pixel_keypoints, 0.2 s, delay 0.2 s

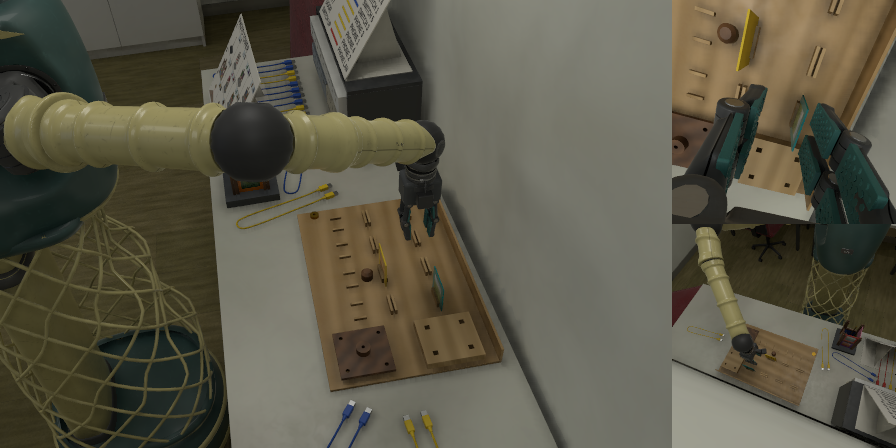R 181 3 1480, 4 72 70, 98 -15 9, 40. Base. Camera 2068, -5 -72 -70

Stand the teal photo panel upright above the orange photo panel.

R605481496589542496615536496 B500500500
